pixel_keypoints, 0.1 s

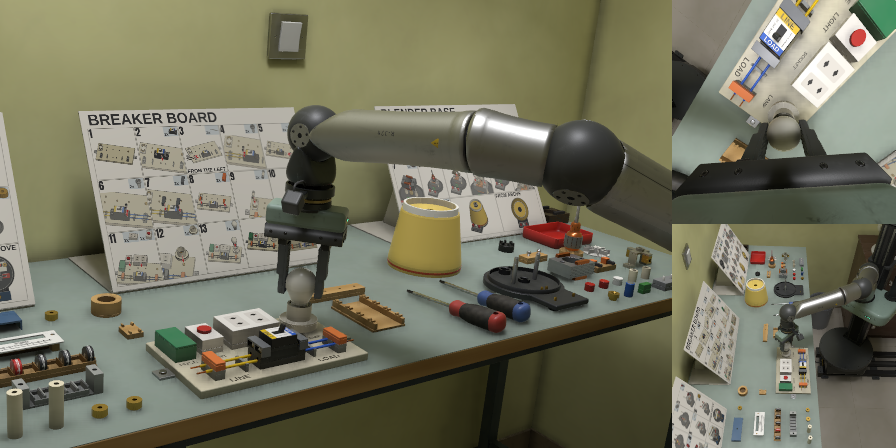R -51 90 1244, -10 96 26, -98 -14 12, 42. Camera 500, 9 -96 -27

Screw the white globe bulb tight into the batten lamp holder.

R472479502482602502447595501
